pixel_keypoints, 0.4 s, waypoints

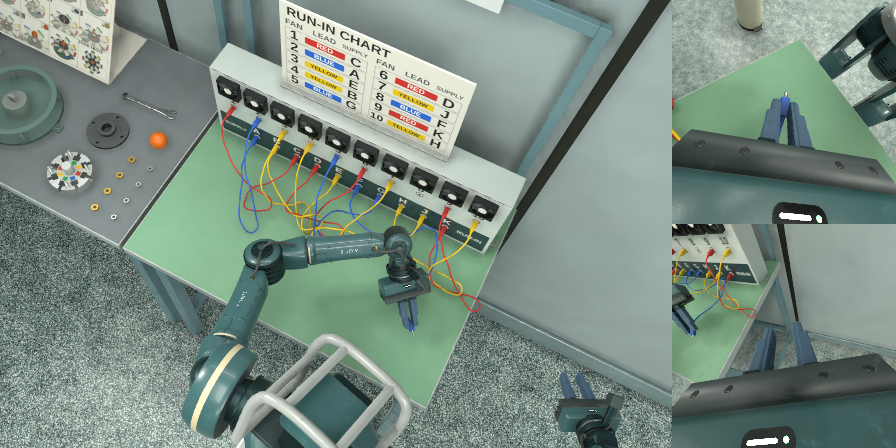R 495 327 1401, -2 -54 84, 100 3 4, 24. L 175 231 1582, 18 91 37, -95 25 -17, 11. Base. Camera 1593, 4 -43 -90

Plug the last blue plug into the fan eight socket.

R753798500722730500745731500 L550558490570617497575609498 B500500500
